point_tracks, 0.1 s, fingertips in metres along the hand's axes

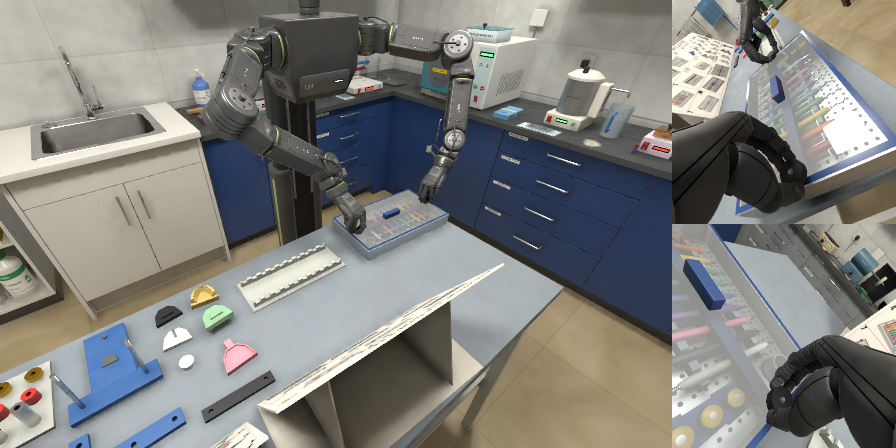R 55 12 978, 1 80 60, 80 36 -48, 17, tips 8 22 104, 20 48 104, 5 54 106, -8 35 47, -18 35 43. L 305 -85 1107, 0 81 58, 68 -43 59, 18, tips 12 -22 104, 19 -53 105, 5 -51 105, -8 -34 48, -18 -34 43. Base. Camera 647, 0 -80 -60
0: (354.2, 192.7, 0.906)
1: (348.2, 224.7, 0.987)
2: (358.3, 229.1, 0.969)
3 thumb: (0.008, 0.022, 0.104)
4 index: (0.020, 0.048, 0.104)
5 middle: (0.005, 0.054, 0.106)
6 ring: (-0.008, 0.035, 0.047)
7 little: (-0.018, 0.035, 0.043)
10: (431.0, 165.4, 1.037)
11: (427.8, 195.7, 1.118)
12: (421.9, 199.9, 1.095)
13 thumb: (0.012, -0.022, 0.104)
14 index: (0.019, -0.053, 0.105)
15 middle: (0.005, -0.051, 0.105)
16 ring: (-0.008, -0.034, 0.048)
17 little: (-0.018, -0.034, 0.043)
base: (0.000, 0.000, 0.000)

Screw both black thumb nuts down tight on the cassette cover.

0: (354.0, 193.4, 0.904)
1: (351.2, 225.5, 0.985)
2: (354.2, 229.6, 0.969)
3 thumb: (0.018, 0.046, 0.096)
4 index: (0.018, 0.043, 0.102)
5 middle: (0.004, 0.041, 0.100)
10: (430.7, 165.8, 1.037)
11: (427.5, 197.3, 1.111)
12: (421.5, 198.2, 1.106)
13 thumb: (0.014, -0.044, 0.096)
14 index: (0.019, -0.043, 0.102)
15 middle: (0.005, -0.042, 0.101)
17 little: (-0.018, -0.035, 0.043)
